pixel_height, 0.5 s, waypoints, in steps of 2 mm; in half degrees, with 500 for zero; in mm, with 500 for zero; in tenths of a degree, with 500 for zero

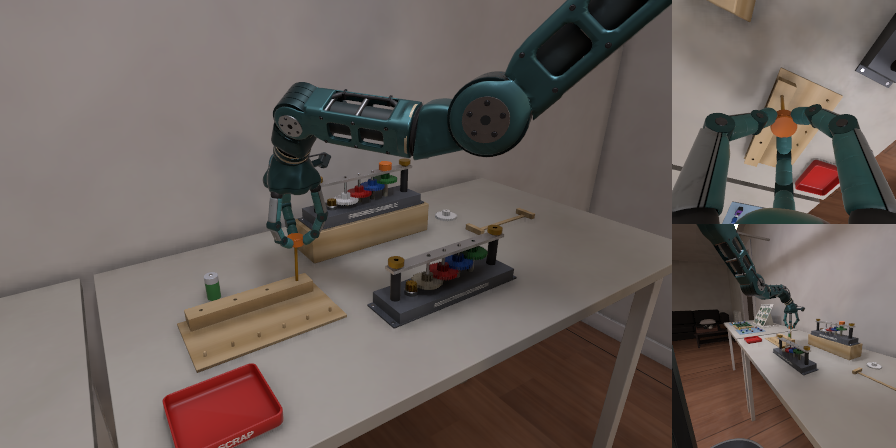R -82 338 721, 0 100 0, 40 0 -92, 21, tips 0 -18 151, 15 9 151, -18 10 151. Base. Camera 1257, -1 40 92, 100 3 0

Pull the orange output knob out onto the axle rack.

R294238457500500500485t499522488i463487473m539482468 B500500500
